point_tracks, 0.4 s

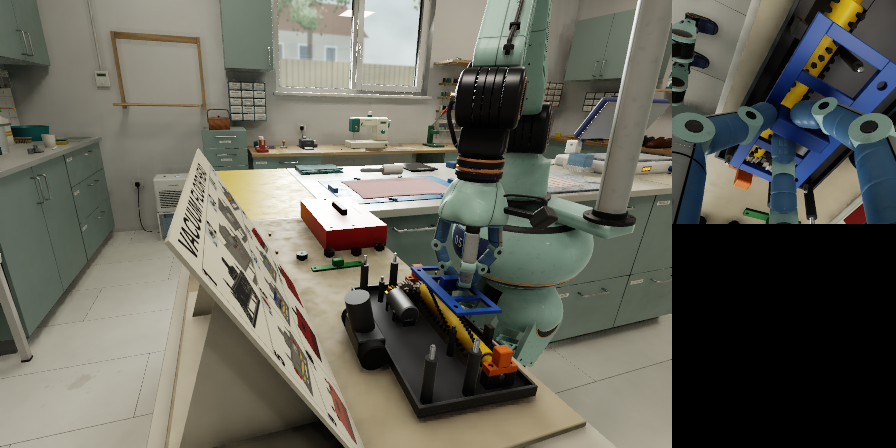R 189 79 528, -2 95 32, -97 5 -22, 12, tips 0 -14 145, 13 7 146, -12 6 146. Base. Camera 353, 2 -94 -33
0: (473.5, 198.1, 0.489)
1: (471.2, 275.3, 0.531)
2: (451.9, 277.1, 0.524)
3: (0.000, -0.014, 0.145)
4: (0.013, 0.007, 0.146)
5: (-0.012, 0.006, 0.146)
base: (0.000, 0.000, 0.000)

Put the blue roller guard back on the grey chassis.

0: (468.6, 204.2, 0.491)
1: (467.4, 280.1, 0.533)
2: (455.3, 282.0, 0.529)
3: (0.000, -0.007, 0.142)
4: (-0.002, 0.002, 0.138)
5: (0.002, 0.002, 0.139)
